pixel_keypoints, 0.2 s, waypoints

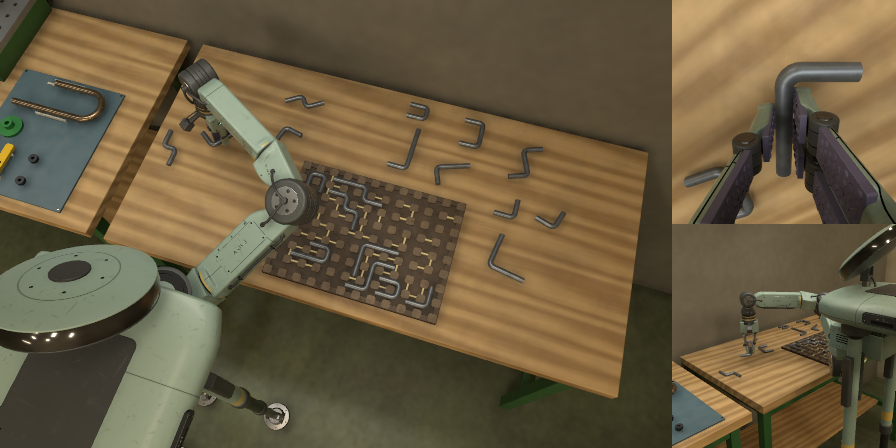R -300 -230 1488, 3 39 92, -59 -74 33, 13. Base. Camera 1332, -3 -39 -92

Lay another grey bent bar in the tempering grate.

R386344487398386489395378486
